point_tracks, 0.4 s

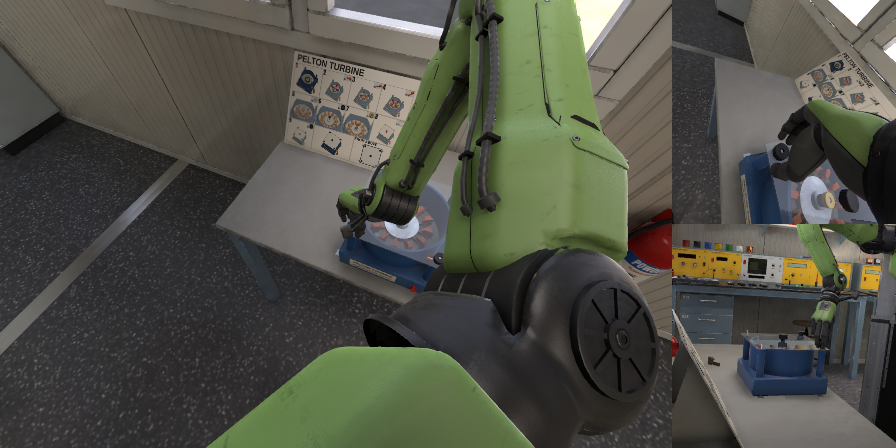R 39 2 678, 4 56 83, -43 -74 52, 39, tips 15 20 124, 24 74 126, 6 74 125, -10 40 62. Base. Head -37 57. Camera 747, 0 -54 -84
0: (352.0, 190.4, 0.579)
1: (357.4, 233.2, 0.663)
2: (345.9, 214.8, 0.693)
3: (0.015, 0.020, 0.124)
4: (0.024, 0.074, 0.126)
5: (0.006, 0.074, 0.125)
6: (-0.010, 0.040, 0.062)
base: (0.000, 0.000, 0.000)
head: (-0.651, 1.001)

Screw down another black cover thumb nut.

0: (351.3, 189.3, 0.580)
1: (358.7, 232.6, 0.662)
2: (344.9, 215.1, 0.693)
3: (0.015, 0.019, 0.124)
6: (-0.010, 0.040, 0.065)
